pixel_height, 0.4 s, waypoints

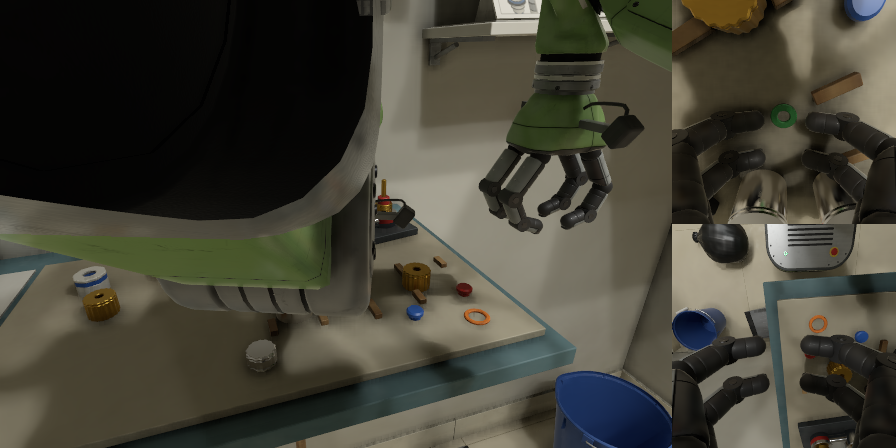R 229 199 427, 0 100 0, -97 0 -24, 26, tips 19 -21 131, 18 21 131, -18 21 130, -18 -21 130. L 4 325 487, 0 100 -1, -19 -1 -98, 31, tips 19 24 130, 18 -24 131, -18 -24 130, -18 24 131. Base. Camera 336, -1 41 91, 100 3 0

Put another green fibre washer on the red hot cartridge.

R538225138t500499500i500501500m500500500r500500500 L346295006500500500499t499498501i500500500m500501501r500499500 B500500500
